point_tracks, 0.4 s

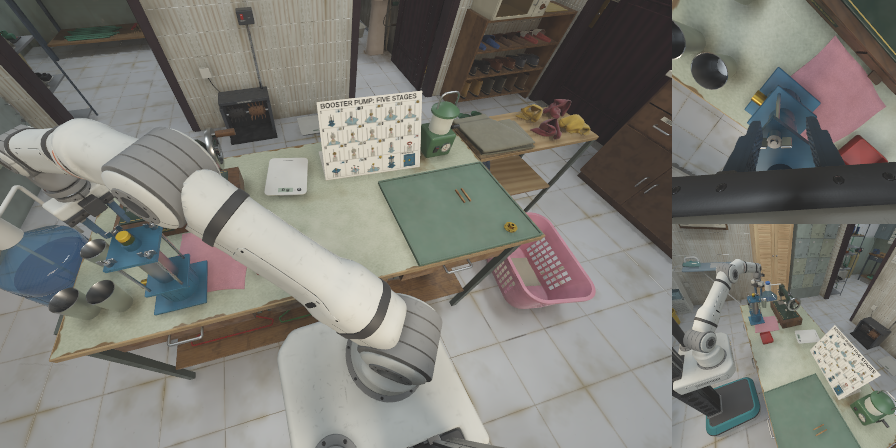R -542 3 645, 0 58 81, 50 -70 51, 45. Base. Camera 802, 0 -58 -81
0: (73.5, 190.6, 0.547)
1: (100.3, 233.9, 0.628)
2: (124.9, 215.1, 0.661)
base: (0.000, 0.000, 0.000)

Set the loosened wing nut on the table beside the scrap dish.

0: (70.5, 196.2, 0.540)
1: (98.0, 239.3, 0.620)
2: (123.1, 220.1, 0.653)
